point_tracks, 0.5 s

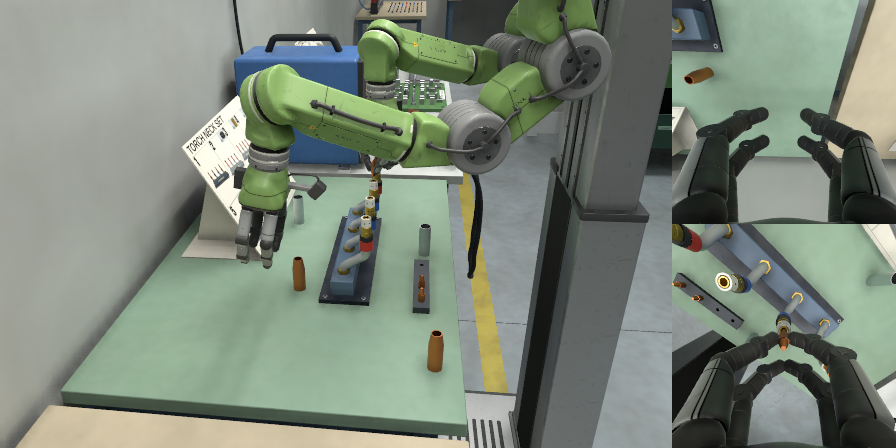R 96 -128 1246, 3 89 45, -57 -36 74, 8, tips 19 -12 146, 18 12 146, -18 6 146, -18 -5 146. L -122 41 927, -14 87 47, -14 45 -88, 34, tips 18 25 147, 18 -25 146, -18 -25 146, -18 25 146. Base. Camera 652, -3 -89 -45
0: (379.7, 109.4, 1.192)
1: (383.2, 165.7, 1.236)
2: (375.3, 162.1, 1.256)
3: (0.019, -0.012, 0.146)
4: (0.018, 0.012, 0.146)
5: (-0.018, 0.006, 0.146)
6: (-0.018, -0.005, 0.146)
10: (265.5, 181.2, 0.871)
11: (255.0, 257.3, 0.903)
12: (263.5, 240.6, 0.951)
13: (0.018, 0.025, 0.147)
14: (0.018, -0.025, 0.146)
15: (-0.018, -0.025, 0.146)
16: (-0.018, 0.025, 0.146)
base: (0.000, 0.000, 0.000)

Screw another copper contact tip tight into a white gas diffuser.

0: (380.0, 112.6, 1.193)
1: (382.4, 168.2, 1.240)
2: (376.7, 165.6, 1.255)
3: (0.019, -0.004, 0.142)
4: (0.018, -0.001, 0.141)
5: (-0.018, -0.006, 0.140)
6: (-0.018, 0.006, 0.140)
10: (265.5, 181.2, 0.871)
11: (255.1, 257.3, 0.903)
12: (263.6, 240.6, 0.951)
15: (-0.018, -0.024, 0.146)
16: (-0.018, 0.024, 0.146)
base: (0.000, 0.000, -0.001)
